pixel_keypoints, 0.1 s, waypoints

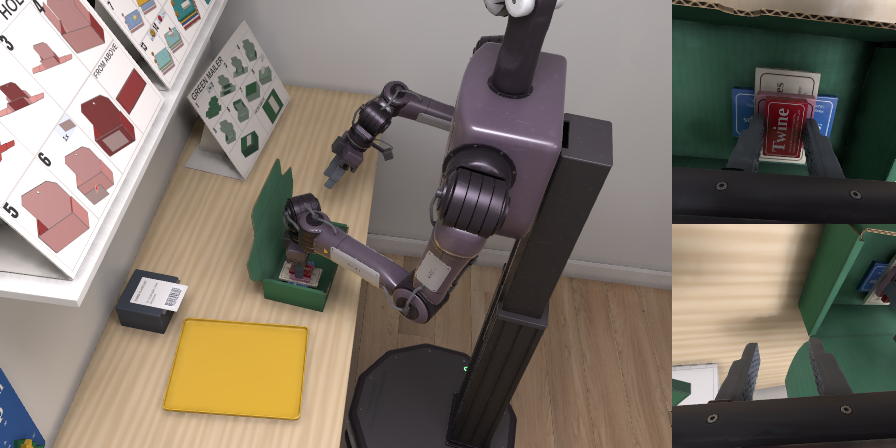R -17 -121 1746, -55 67 50, 4 61 -79, 44. L -87 109 1676, -5 68 73, -23 70 -67, 34. Base. Camera 1349, 5 -68 -73

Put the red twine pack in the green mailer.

R518380500 L466517500461578498469549502 B500500500
